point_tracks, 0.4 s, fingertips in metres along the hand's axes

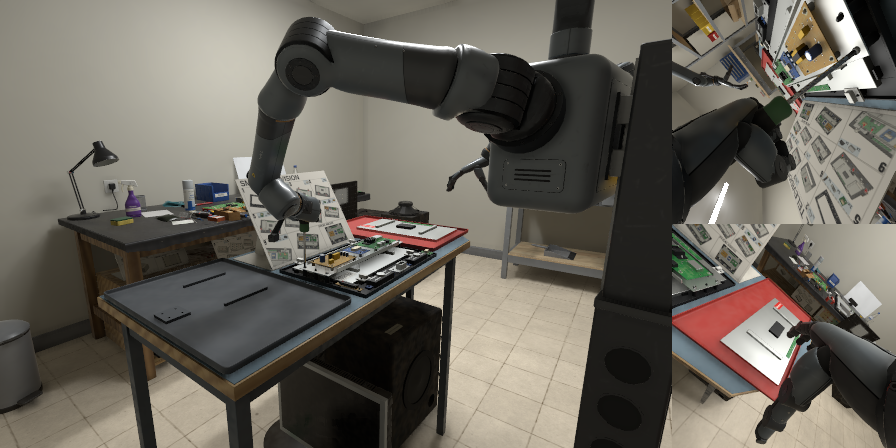R 506 -123 1380, 1 98 22, -83 -11 54, 96, tips 17 -26 116, 31 121 114, 6 122 115, -20 122 111. L -110 -30 1046, -39 -2 92, -91 -11 -39, 0, tips 23 -35 94, 25 -44 67, 6 -39 65, -13 -37 59. Base. Camera 370, -1 -98 -22
0: (470.2, 158.6, 1.354)
1: (484.1, 191.6, 1.348)
2: (452.7, 189.7, 1.411)
3 thumb: (0.017, -0.026, 0.116)
4 index: (0.031, 0.121, 0.114)
5 middle: (0.006, 0.122, 0.115)
6 ring: (-0.020, 0.122, 0.111)
10: (310.9, 212.5, 0.936)
11: (293.7, 212.2, 1.042)
12: (300.3, 213.0, 1.050)
13 thumb: (0.023, -0.035, 0.094)
14 index: (0.025, -0.044, 0.067)
15 middle: (0.006, -0.039, 0.065)
16 ring: (-0.013, -0.037, 0.059)
base: (0.000, 0.000, 0.000)

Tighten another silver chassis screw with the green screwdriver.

0: (470.1, 158.6, 1.354)
1: (484.0, 191.6, 1.349)
2: (452.5, 189.7, 1.412)
3 thumb: (0.016, -0.030, 0.114)
4 index: (0.030, 0.121, 0.114)
10: (308.1, 213.6, 0.933)
11: (296.4, 212.7, 1.045)
12: (303.2, 213.7, 1.051)
13 thumb: (0.023, -0.036, 0.094)
14 index: (0.025, -0.045, 0.064)
15 middle: (0.006, -0.039, 0.059)
16 ring: (-0.013, -0.038, 0.060)
